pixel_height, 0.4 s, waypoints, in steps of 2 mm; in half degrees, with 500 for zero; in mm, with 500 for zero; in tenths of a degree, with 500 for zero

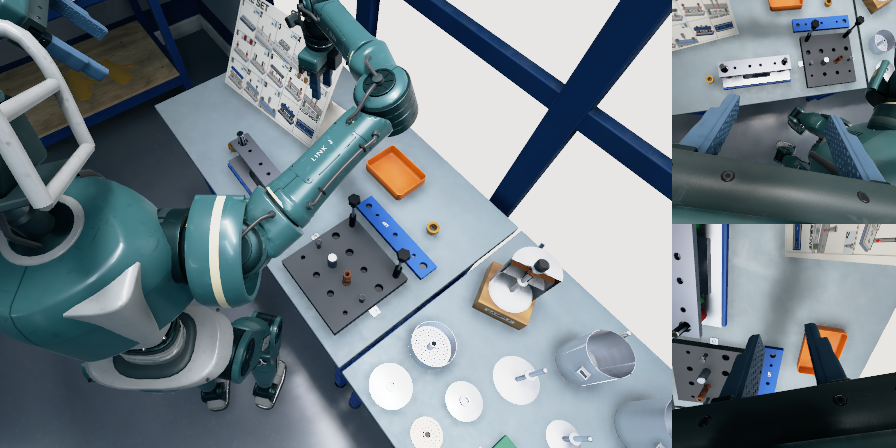R -30 669 730, 0 100 1, 50 -1 87, 40. L -341 379 488, 50 85 15, 28 0 -96, 82. Base. Camera 1808, 0 88 48, 100 -1 0

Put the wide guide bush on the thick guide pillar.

R321086570500500500500 L095048714 B493489564
